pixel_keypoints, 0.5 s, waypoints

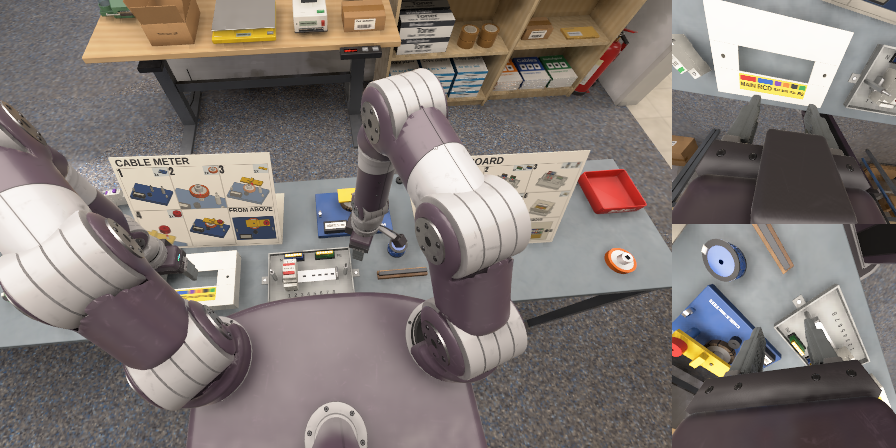R 70 59 848, 0 46 89, -34 84 -43, 56. L -388 126 769, 0 46 89, 100 -8 4, 64. Base. Camera 912, 0 -46 -89

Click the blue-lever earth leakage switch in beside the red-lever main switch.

R585492507582506504566540507 L317548499360572499325577499 B500500500
